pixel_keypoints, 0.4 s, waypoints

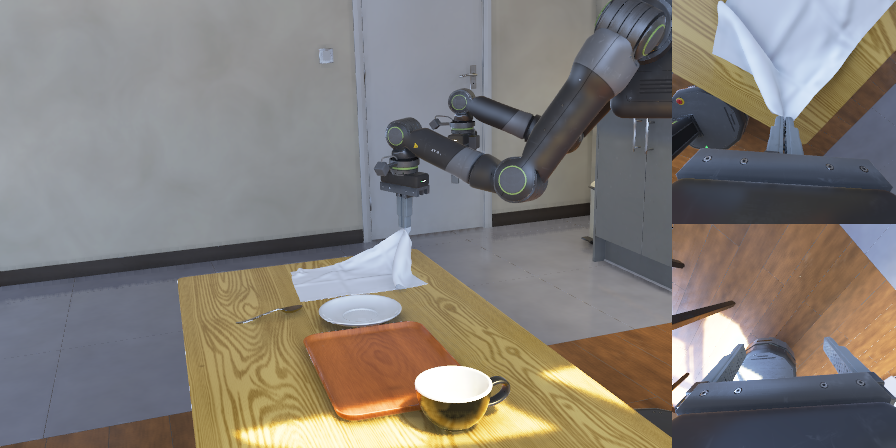R 362 -139 2056, 6 97 24, 52 -24 82, 110. L 161 -5 1693, 3 96 29, -70 -18 69, 2. Camera 1271, -6 -97 -24

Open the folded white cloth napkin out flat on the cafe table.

R625363500617432500634420500 L571445523569517518575518524
